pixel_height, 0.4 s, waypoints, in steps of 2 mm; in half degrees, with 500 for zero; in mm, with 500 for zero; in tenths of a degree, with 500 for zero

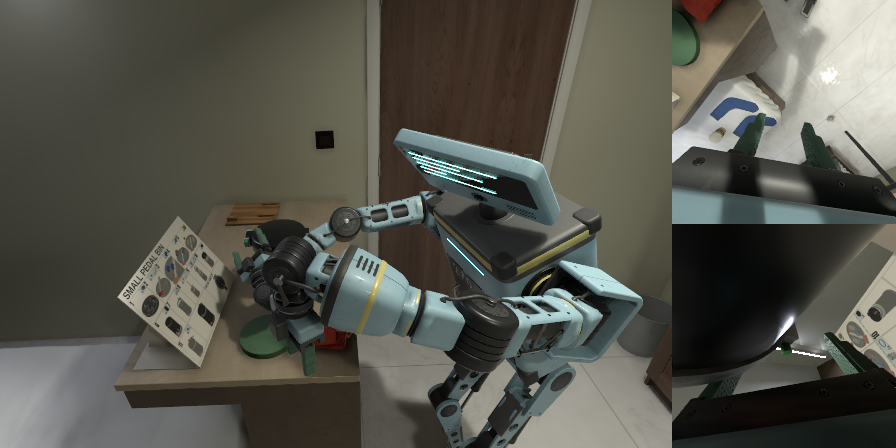R -314 667 1062, -41 -35 84, -71 71 -5, 107. L -91 570 508, -1 100 -1, 55 0 -84, 50. Base. Camera 1773, -2 50 87, 100 5 0

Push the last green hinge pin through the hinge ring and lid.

R245246553 L300356601 B500500500
